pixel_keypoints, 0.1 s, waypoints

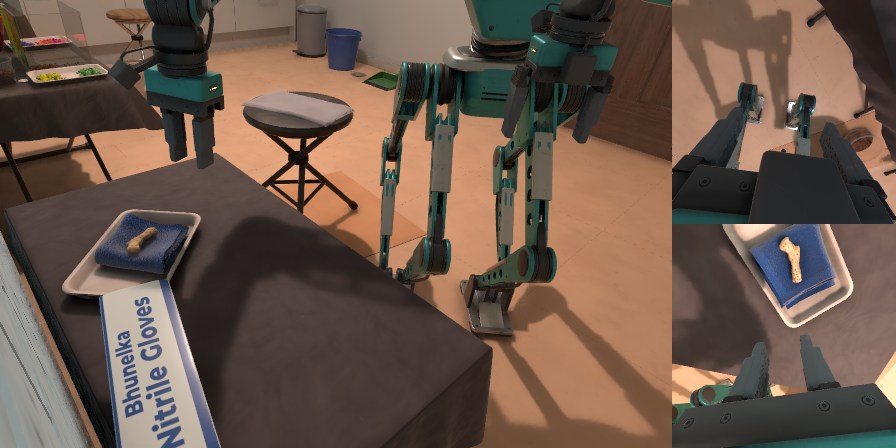R -217 -104 663, -7 85 53, -91 -27 30, 38. L 304 -137 643, -5 83 56, -100 -8 2, 94. Camera 432, 5 -83 -56

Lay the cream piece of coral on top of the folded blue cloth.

R353264502378392502346381503 L735229500
